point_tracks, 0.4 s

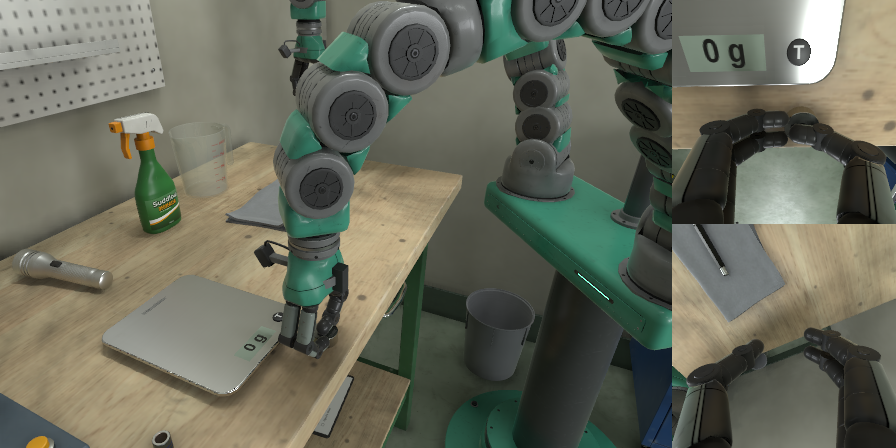R -62 -316 1115, 1 88 47, -66 -35 66, 44, tips 0 -31 146, 12 30 147, -12 30 147. L -24 156 582, 1 88 48, 50 -42 76, 0, tips 0 14 124, 12 -4 130, -12 -3 130. Camera 422, -1 -88 -48
0: (308.6, 45.9, 1.058)
1: (318.6, 99.1, 1.093)
2: (302.6, 95.0, 1.136)
3: (0.000, -0.031, 0.146)
4: (0.012, 0.030, 0.147)
5: (-0.012, 0.030, 0.147)
10: (314.0, 265.9, 0.524)
11: (320.7, 337.3, 0.589)
12: (312.5, 346.7, 0.574)
13: (0.000, 0.014, 0.124)
14: (0.012, -0.004, 0.130)
15: (-0.012, -0.003, 0.130)

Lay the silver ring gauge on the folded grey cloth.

0: (308.6, 46.0, 1.057)
1: (318.6, 99.1, 1.093)
2: (302.6, 95.0, 1.136)
10: (315.7, 255.6, 0.522)
11: (323.2, 327.9, 0.588)
12: (313.4, 339.0, 0.570)
13: (0.000, 0.015, 0.129)
14: (0.012, -0.011, 0.130)
15: (-0.012, -0.011, 0.130)
